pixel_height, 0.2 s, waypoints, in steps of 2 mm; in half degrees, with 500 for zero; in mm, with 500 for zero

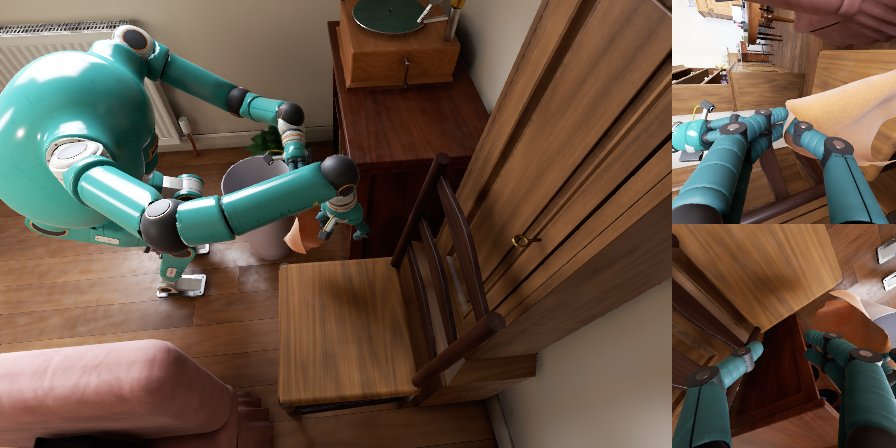R 22 725 459, 6 99 14, -89 -1 45, 46, tips 0 -32 146, 12 31 147, -12 31 147. L -85 742 562, 14 32 -94, -4 95 32, 0, tips 0 7 146, 12 -3 146, -12 -4 148. Camera 1502, 0 84 55, 100 0 0

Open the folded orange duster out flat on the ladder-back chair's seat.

R333231379510487509499t500500500i500500500m500500500 L296191381500514500501t500473485i500518490m500523487
